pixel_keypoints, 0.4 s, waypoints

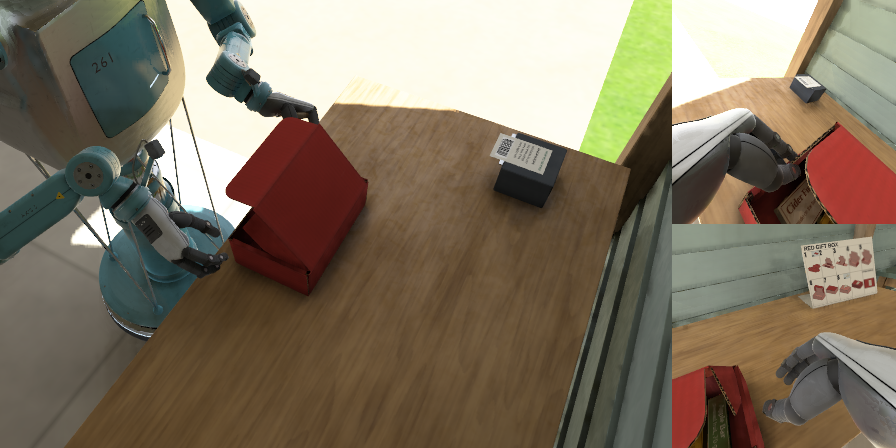R -203 36 901, 62 18 77, 29 85 -43, 34, tips 15 22 125, 21 71 126, 4 71 125. L -45 -153 1081, 40 91 -6, -79 31 -53, 0, tips 17 -37 124, 23 -54 127, 4 -50 123. Base. Camera 1689, 0 -58 -81

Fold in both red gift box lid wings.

R328487455376499473388540465t500500500 L454308500473389500481385500t503489497i497515495 B500500500
